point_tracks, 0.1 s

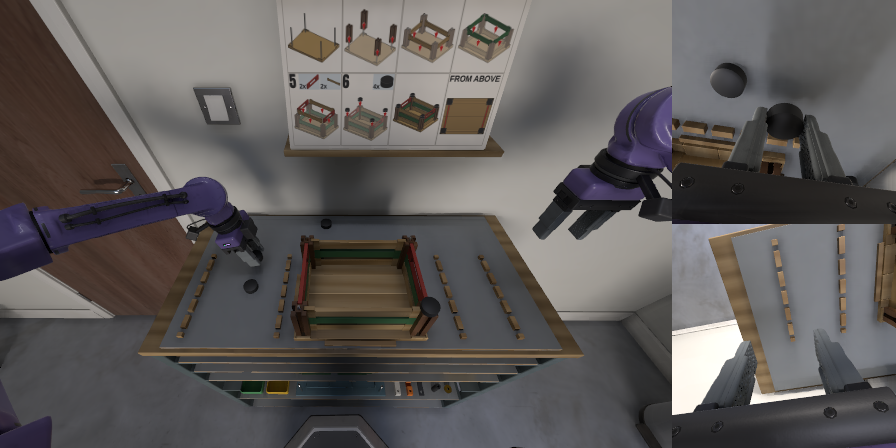R 423 12 457, 0 69 72, -100 -1 0, 59. L -214 82 647, 26 66 70, 0 -73 69, 35. Base. Camera 592, 0 -69 -72
0: (612.2, 176.3, 0.371)
1: (580.7, 229.4, 0.457)
2: (538.4, 229.1, 0.457)
10: (229.3, 224.2, 0.563)
11: (256.9, 245.8, 0.666)
12: (252.2, 262.6, 0.628)
base: (0.000, 0.000, 0.000)

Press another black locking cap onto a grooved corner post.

0: (612.5, 176.4, 0.371)
1: (580.9, 229.5, 0.457)
2: (538.7, 229.2, 0.457)
10: (227.0, 211.0, 0.517)
11: (255.4, 241.9, 0.608)
12: (253.5, 248.3, 0.594)
